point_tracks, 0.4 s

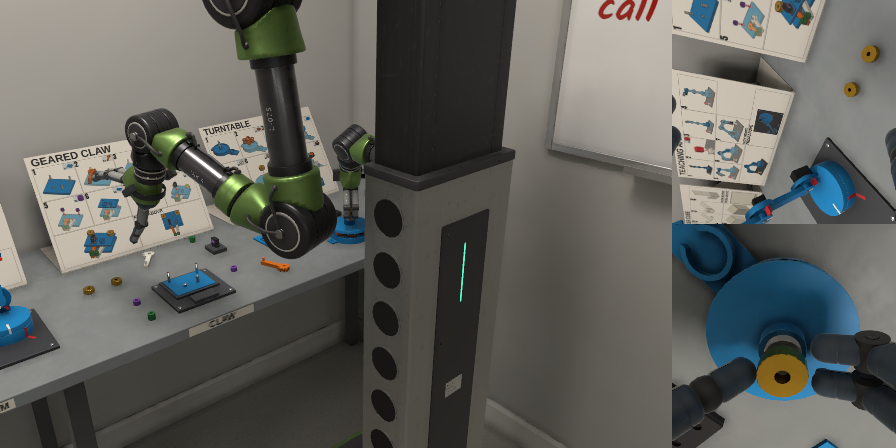R 39 -25 1651, 1 92 40, 3 40 -91, 30, tips 0 -24 130, 12 23 131, -12 23 131. L -460 -37 1265, -68 33 66, 47 88 3, 126, tips 0 75 145, 12 -74 147, -12 -74 147. Base. Camera 692, -1 -92 -39
0: (349.1, 172.6, 1.602)
1: (348.6, 210.4, 1.674)
2: (349.5, 217.5, 1.628)
3: (0.000, -0.024, 0.130)
4: (0.012, 0.023, 0.131)
5: (-0.012, 0.023, 0.131)
10: (143.8, 184.2, 1.186)
11: (133.8, 236.1, 1.267)
12: (100.7, 174.9, 1.262)
13: (0.000, 0.075, 0.145)
14: (0.012, -0.074, 0.147)
15: (-0.012, -0.074, 0.147)
base: (0.000, 0.000, 0.000)

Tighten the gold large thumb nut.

0: (349.1, 172.6, 1.603)
1: (348.7, 211.2, 1.669)
2: (349.4, 216.6, 1.633)
3: (0.000, -0.019, 0.130)
4: (0.012, 0.016, 0.131)
5: (-0.012, 0.016, 0.131)
10: (143.7, 184.3, 1.186)
11: (133.7, 236.1, 1.267)
12: (100.7, 174.9, 1.262)
